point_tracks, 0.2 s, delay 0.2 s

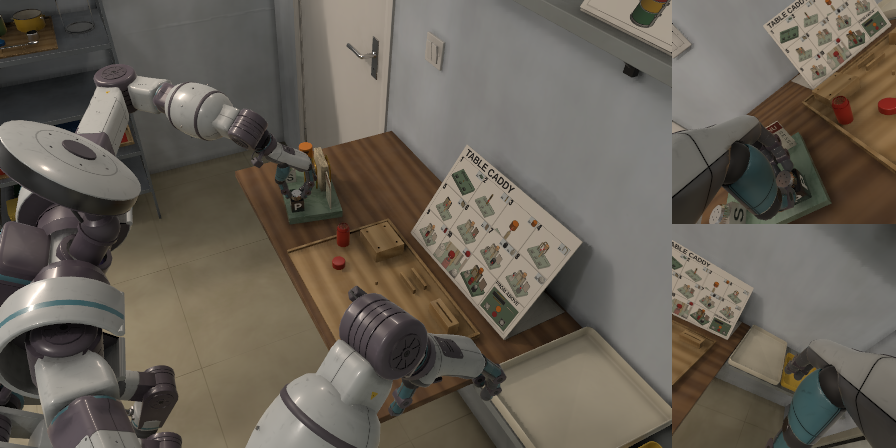R 162 265 879, 0 74 67, 96 -19 21, 119, tips 21 -14 152, 30 130 154, 6 130 155. L -117 -94 1648, -1 73 68, -95 20 -23, 23, tips 21 -37 153, 34 -80 155, 9 -80 155. Camera 1122, 0 -74 -67
0: (450.2, 347.6, 0.799)
1: (397.7, 405.0, 0.865)
2: (480.4, 382.6, 0.894)
3: (0.021, -0.014, 0.152)
4: (0.030, 0.130, 0.154)
5: (0.006, 0.130, 0.155)
10: (293.3, 157.1, 1.566)
11: (287.7, 192.0, 1.643)
12: (301.9, 189.3, 1.652)
13: (0.021, -0.037, 0.153)
14: (0.034, -0.080, 0.155)
15: (0.009, -0.080, 0.155)

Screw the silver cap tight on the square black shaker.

0: (450.5, 347.3, 0.799)
1: (397.9, 404.8, 0.865)
2: (480.5, 382.4, 0.894)
3: (0.021, -0.013, 0.152)
10: (293.4, 156.6, 1.568)
11: (290.5, 189.7, 1.651)
12: (299.8, 191.2, 1.646)
13: (0.022, -0.050, 0.149)
14: (0.033, -0.072, 0.153)
15: (0.009, -0.074, 0.153)
